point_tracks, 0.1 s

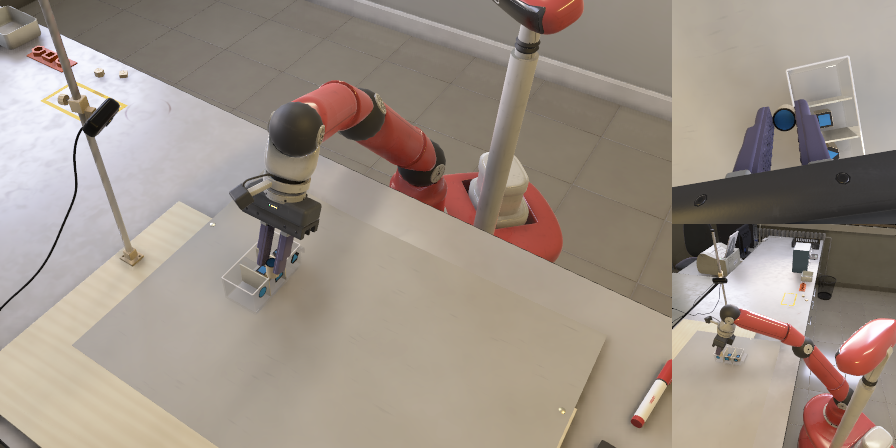R -101 59 1033, -20 87 46, -84 -40 38, 21. Camera 897, 0 -69 -72
0: (283.3, 192.7, 0.978)
1: (281.2, 265.9, 1.025)
2: (260.4, 255.1, 1.040)

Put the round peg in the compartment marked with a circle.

0: (260.9, 190.9, 0.982)
1: (253.3, 261.8, 1.031)
2: (243.3, 256.4, 1.039)
